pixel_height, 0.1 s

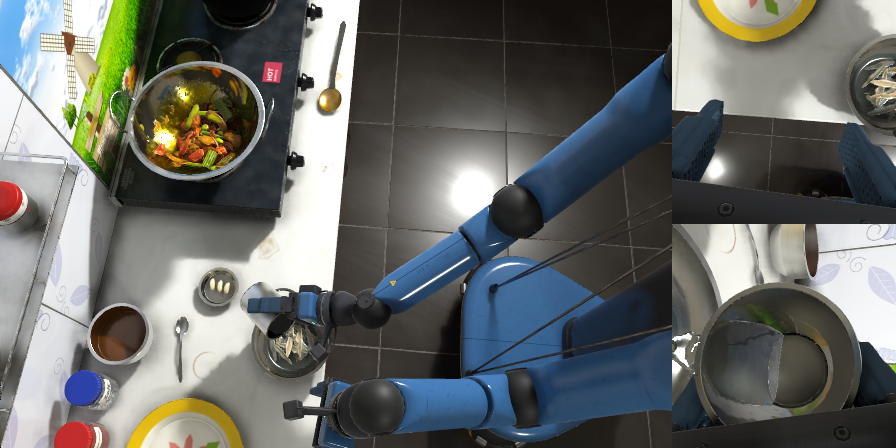R -162 1160 278, -94 35 8, -35 -94 -3, 79. L -56 1045 57, -43 90 -5, 18 14 97, 94. Camera 1278, -2 93 37, 100 2 0

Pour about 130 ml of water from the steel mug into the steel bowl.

R263309118497500496490 L313423234
